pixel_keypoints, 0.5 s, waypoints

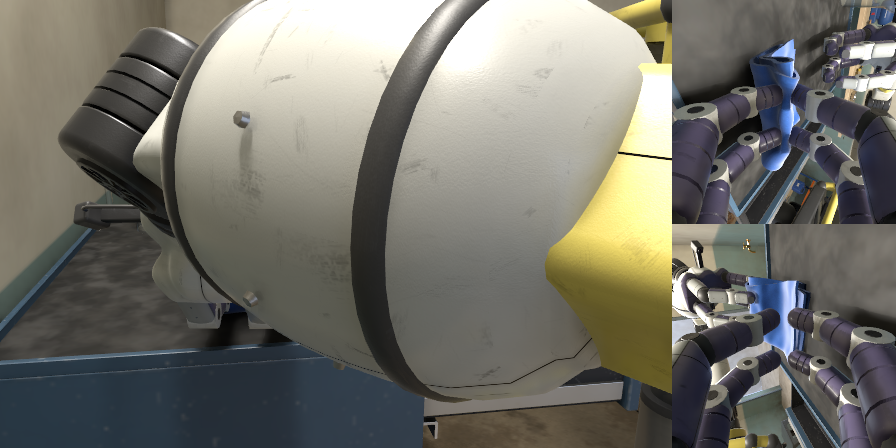R -136 -11 868, 14 61 -78, -7 79 61, 8, tips 29 -16 234, 29 17 235, -29 17 234, -29 -17 234. L -98 47 680, 1 31 95, 0 -95 31, 4, tips 30 17 233, 29 -13 231, -29 -13 231, -29 17 233. Camera 1242, 0 -97 -24

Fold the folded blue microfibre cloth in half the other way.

R402418500403473499404500502i500500500m500500500 L395490519412575495410596489t500473487i500534482m500535482r500461479
